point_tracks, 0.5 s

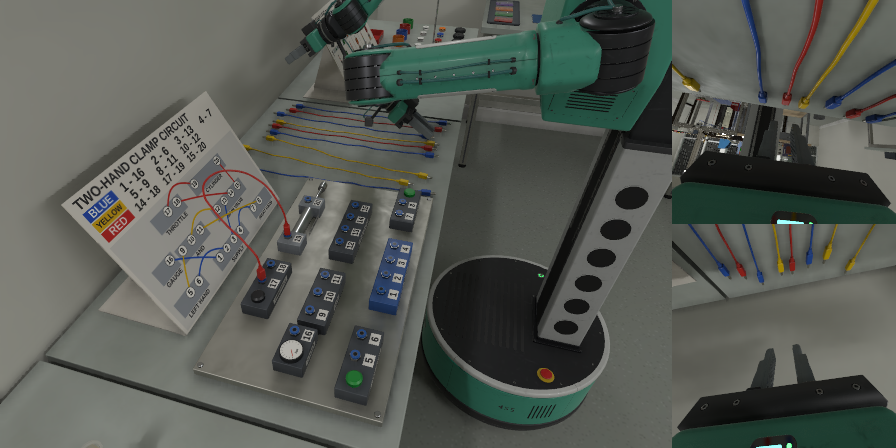R -124 -473 1295, -77 31 56, -29 62 -73, 26. L 257 -257 1272, 78 60 20, 29 -62 73, 19. Base. Camera 684, -1 -76 -65
0: (323.3, 32.9, 1.228)
1: (294.1, 52.9, 1.312)
2: (288.3, 58.6, 1.278)
10: (395.3, 102.4, 1.248)
11: (428.7, 127.2, 1.286)
12: (426.7, 133.8, 1.258)
base: (0.000, 0.000, 0.000)

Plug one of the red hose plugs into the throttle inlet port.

0: (323.3, 32.9, 1.228)
1: (294.1, 52.9, 1.312)
2: (288.4, 58.6, 1.279)
10: (394.6, 111.8, 1.264)
11: (427.6, 136.1, 1.302)
12: (425.5, 142.9, 1.273)
